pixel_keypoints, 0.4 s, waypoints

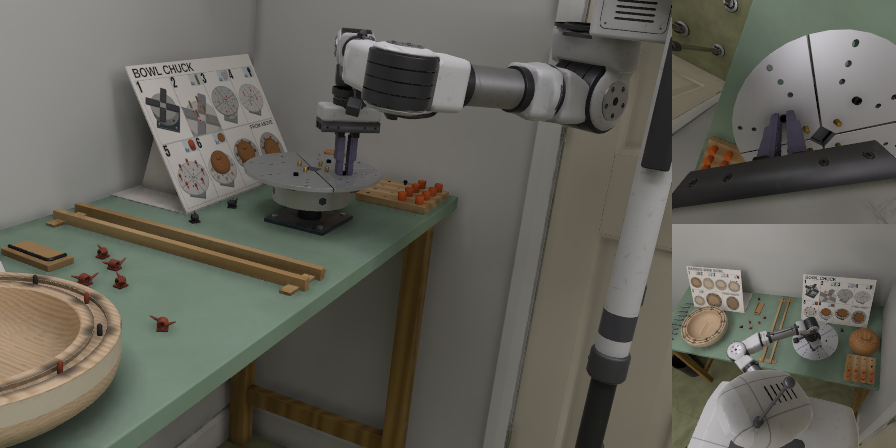R 15 -105 1401, -9 94 33, -96 1 -29, 9. Base. Camera 468, 8 -94 -32

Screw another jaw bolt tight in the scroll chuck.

R513321499511418491503414506 B500500500
